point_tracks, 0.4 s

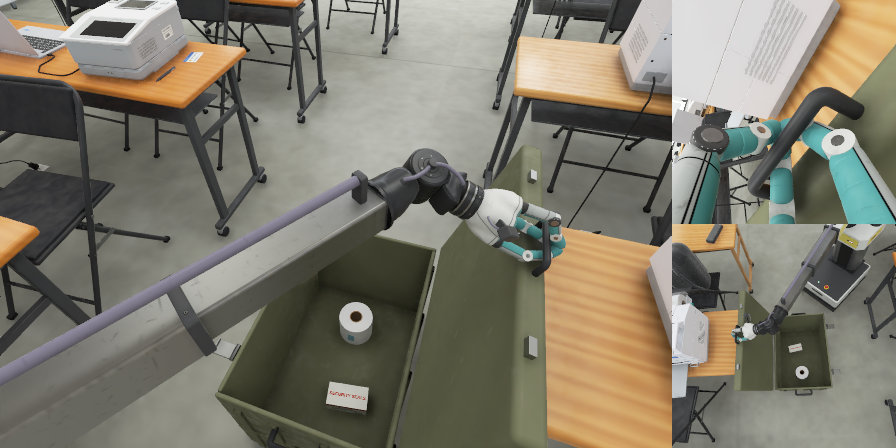R 356 36 611, 89 46 3, -31 54 78, 0, tips 0 -9 143, 5 0 145, -4 0 145. Camera 1352, -4 -67 -74
0: (488.4, 211.7, 0.607)
1: (557.3, 242.1, 0.603)
2: (548.0, 248.2, 0.619)
3: (0.000, -0.009, 0.143)
4: (0.005, 0.000, 0.145)
5: (-0.004, 0.000, 0.145)

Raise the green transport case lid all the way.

0: (491.9, 213.5, 0.607)
1: (568.1, 239.6, 0.592)
2: (544.4, 254.6, 0.631)
3: (0.000, -0.003, 0.138)
4: (-0.013, -0.007, 0.129)
5: (0.013, -0.008, 0.129)
